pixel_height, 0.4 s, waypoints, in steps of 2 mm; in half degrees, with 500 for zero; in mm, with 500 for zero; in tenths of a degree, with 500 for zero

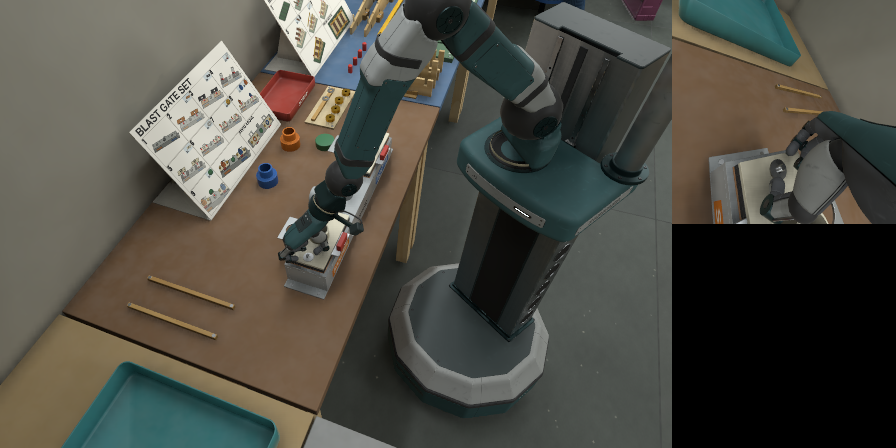R -106 897 633, 5 100 6, -95 7 -31, 20, tips 17 23 107, 16 73 107, 6 43 74. Base. Camera 1801, -3 78 63, 100 4 0

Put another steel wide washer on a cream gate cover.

R306244467500504500498t500500500i500498500m500500500 B500500500
